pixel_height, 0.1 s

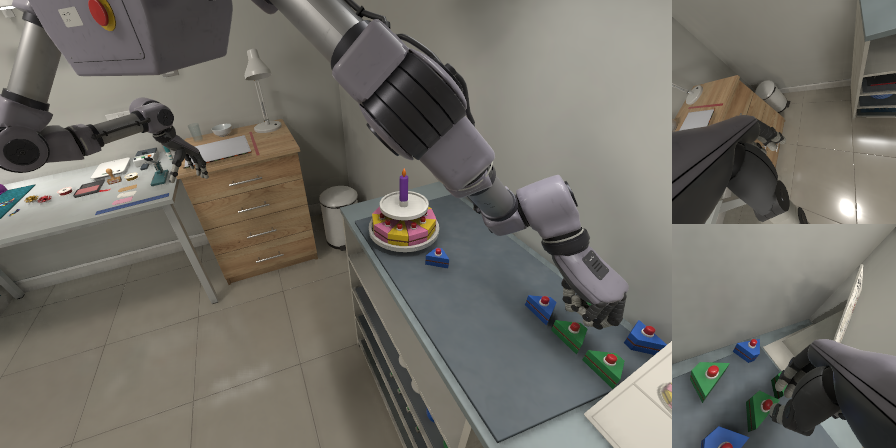R 388 510 373, -1 100 0, 61 1 -79, 16, tips 15 31 124, 22 62 125, 5 62 125, -11 40 66, -27 37 60. L -532 431 937, -19 94 -28, -48 -34 -81, 96, tips 15 12 123, 26 -105 124, 5 -106 125, -16 -106 122, -40 -102 103. Base. Camera 604, -6 58 81, 99 11 0

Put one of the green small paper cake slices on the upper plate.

R580313088500501499501t500501500i500501500m500500500r500500500l500500500 L188176173 B500500500
